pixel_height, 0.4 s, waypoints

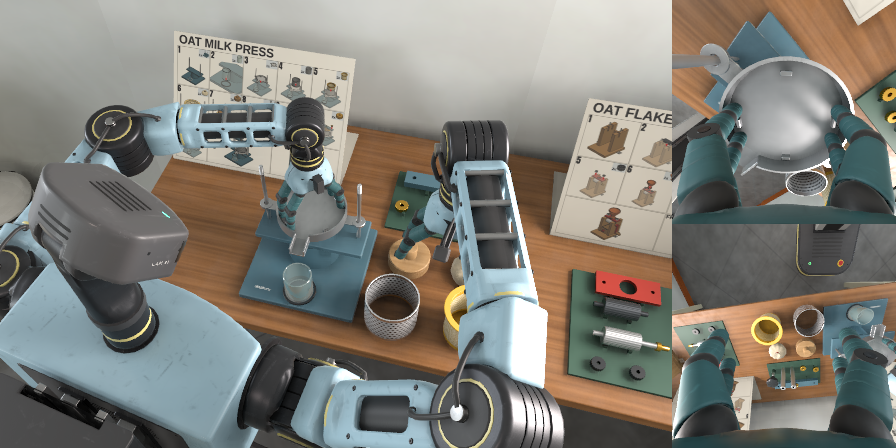R 149 728 488, 0 100 0, -92 0 38, 112, tips 19 -66 131, 19 66 131, -19 66 131, -19 -66 131. L -66 926 740, -1 100 -1, 87 1 49, 94, tips 18 57 132, 19 -53 135, -19 -53 134, -19 57 134. Base. Camera 1083, -1 80 60, 100 2 0

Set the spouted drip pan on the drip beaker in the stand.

R447255355500500500500 L311220112500500500518t502526489i500471488m500471488r500524490 B500500500
